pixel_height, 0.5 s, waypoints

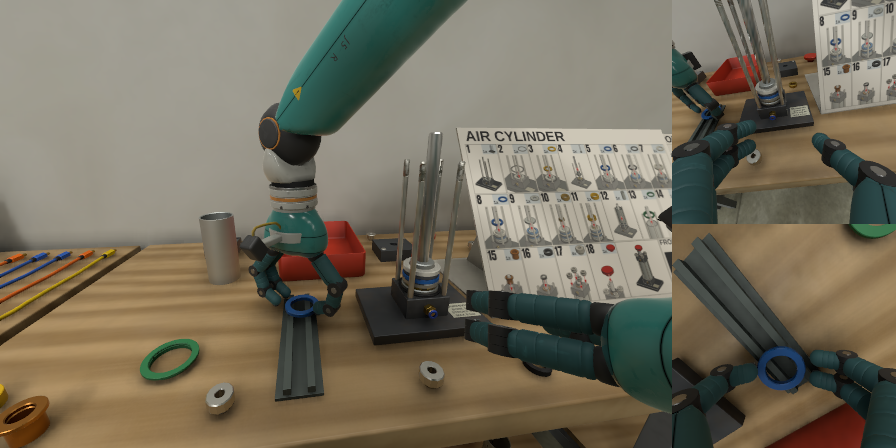R -53 223 320, 0 100 0, -89 0 46, 49, tips 0 -34 131, 12 33 132, -12 32 132. L 163 148 190, -14 47 87, 98 19 6, 60, tips 0 39 145, 12 -37 146, -12 -38 146. Base. Head -9 17. Camera 238, 0 30 96, 100 0 0

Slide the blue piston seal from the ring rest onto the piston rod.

R298296030500500500501t500500500i500500500m500500500 L521320090500500500501t500500500i500500500m500499500 B500500500 E500500
